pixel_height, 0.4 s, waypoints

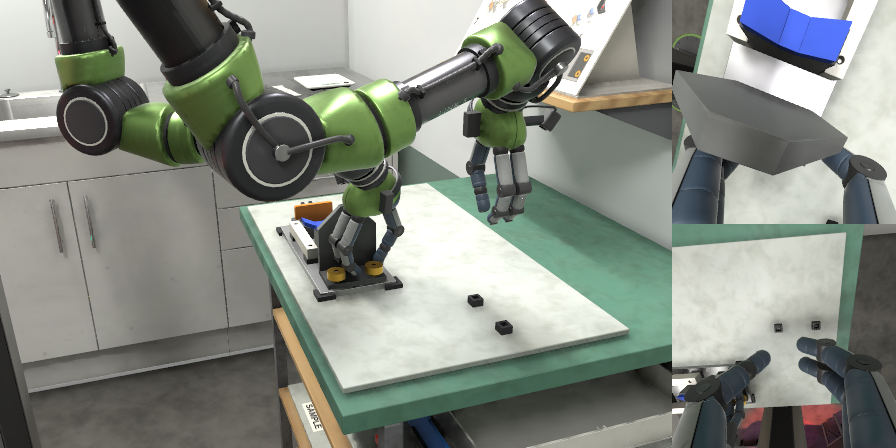R 200 323 852, 0 100 0, 31 0 -95, 27, tips 0 -23 145, 12 21 146, -12 22 146. L 32 439 944, -9 99 14, 85 0 53, 32, tips 0 25 145, 12 -23 146, -12 -24 147. Base. Camera 487, -1 37 93, 100 3 0

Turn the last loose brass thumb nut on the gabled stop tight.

R492206164500500500499t500500500i500500500m500499500 L380267049500500500499t500500500i500500500m500501499 B500500500
